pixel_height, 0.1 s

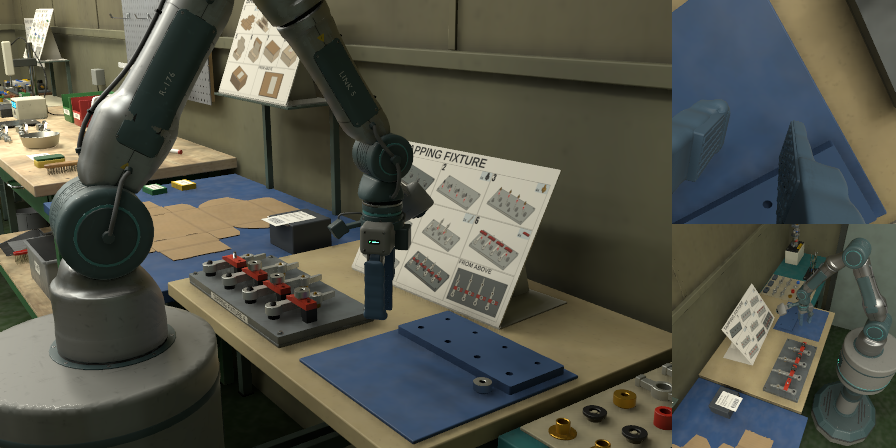R 63 483 1181, -1 100 0, 26 0 97, 40. Base. Camera 560, -1 28 96, 100 3 0

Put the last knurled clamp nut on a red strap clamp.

R407316070500471499500 B500500500
